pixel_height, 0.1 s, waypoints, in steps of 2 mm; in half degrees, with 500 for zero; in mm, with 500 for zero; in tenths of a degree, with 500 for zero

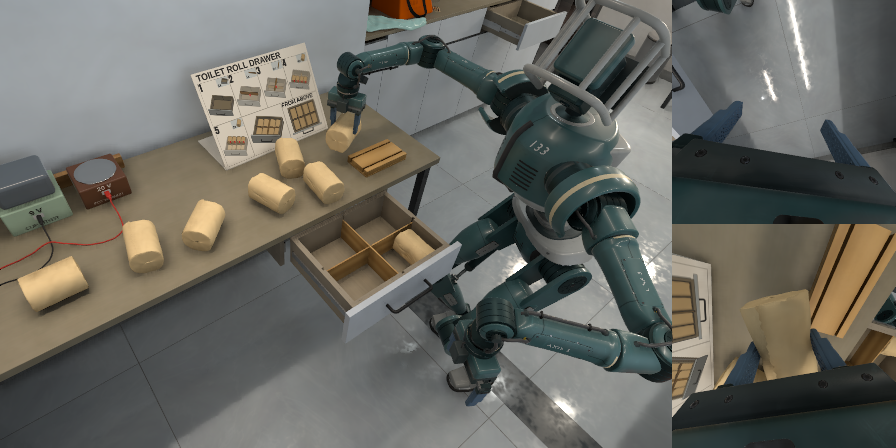R 83 807 1205, 0 100 0, 92 0 -38, 66. L 322 852 403, 0 100 0, 13 0 -99, 110. Base. Camera 1727, 5 72 69, 100 -7 0

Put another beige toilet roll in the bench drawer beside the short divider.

R350133460500483500499 B500500500
